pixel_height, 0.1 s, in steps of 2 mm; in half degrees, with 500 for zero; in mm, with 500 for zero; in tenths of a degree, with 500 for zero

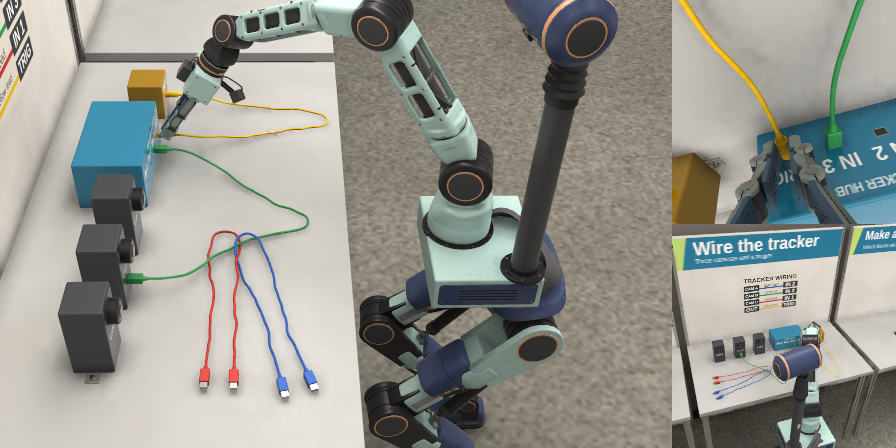R -344 1066 1569, -55 83 -2, 4 0 -100, 13. Base. Camera 1988, 1 65 76, 100 -2 0

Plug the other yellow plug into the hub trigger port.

R162127461500501502487 B500500500
